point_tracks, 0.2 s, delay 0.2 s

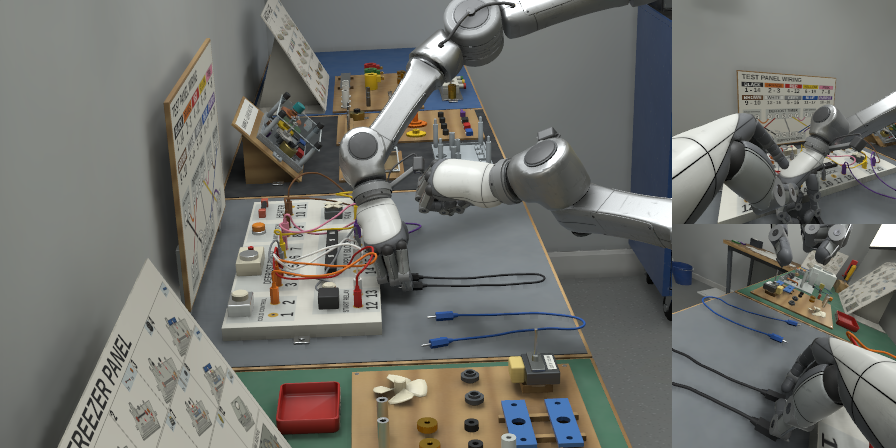R 117 101 1823, 30 90 33, -3 35 -94, 3, tips 18 37 121, 19 65 122, 7 47 79, -11 43 71. L 158 -31 1710, -20 43 88, 95 31 6, 11, tips 15 -32 134, 17 -71 135, 7 -47 80, -11 -43 71. Base. Camera 734, -5 -94 -34
0: (386.1, 218.8, 1.784)
1: (406.8, 282.2, 1.834)
2: (407.3, 287.8, 1.813)
3: (0.018, 0.037, 0.121)
4: (0.019, 0.065, 0.122)
5: (0.007, 0.047, 0.079)
6: (-0.011, 0.043, 0.071)
10: (461.5, 165.5, 1.604)
11: (447.6, 206.0, 1.711)
12: (428.7, 199.7, 1.709)
13: (0.015, -0.032, 0.134)
14: (0.017, -0.071, 0.135)
15: (0.007, -0.047, 0.080)
16: (-0.011, -0.043, 0.071)
base: (0.000, 0.000, 0.000)

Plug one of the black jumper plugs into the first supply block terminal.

0: (386.5, 222.7, 1.781)
1: (407.1, 285.7, 1.832)
2: (407.6, 292.3, 1.808)
3: (0.017, 0.034, 0.122)
4: (0.019, 0.067, 0.124)
5: (0.006, 0.047, 0.080)
10: (461.5, 165.3, 1.605)
11: (447.8, 205.9, 1.711)
12: (428.7, 199.5, 1.710)
13: (0.015, -0.031, 0.134)
14: (0.017, -0.070, 0.135)
16: (-0.011, -0.044, 0.070)
